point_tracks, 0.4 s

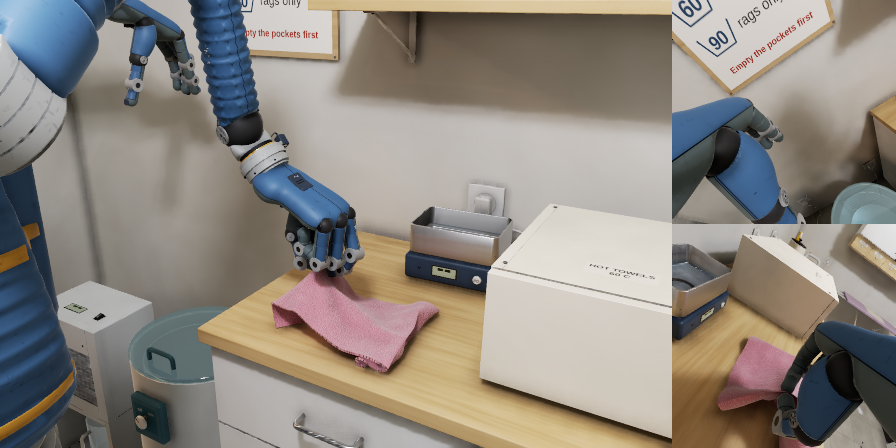R -20 96 1172, 7 94 34, 84 13 -52, 0, tips 30 62 175, 33 90 177, 11 72 101, -19 69 90. L -398 -307 1449, 1 93 36, -53 31 -79, 154, tips 26 17 196, 37 -167 198, 7 -168 200, -22 -169 194. Camera 600, -1 -93 -36
0: (319.4, 213.5, 1.132)
1: (319.7, 273.6, 1.177)
2: (328.7, 275.5, 1.167)
3: (0.030, 0.062, 0.175)
4: (0.033, 0.090, 0.177)
5: (0.011, 0.072, 0.101)
6: (-0.019, 0.069, 0.090)
10: (156.1, 35.2, 1.406)
11: (132.2, 95.1, 1.381)
12: (189.0, 84.5, 1.517)
13: (0.026, 0.017, 0.196)
14: (0.037, -0.167, 0.198)
15: (0.007, -0.168, 0.200)
16: (-0.022, -0.169, 0.194)

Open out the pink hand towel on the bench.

0: (302.9, 189.7, 1.136)
1: (303.4, 250.5, 1.182)
2: (312.1, 252.2, 1.171)
3: (0.031, 0.071, 0.172)
4: (0.034, 0.083, 0.174)
10: (155.9, 35.2, 1.406)
11: (132.1, 95.1, 1.381)
12: (188.9, 84.4, 1.517)
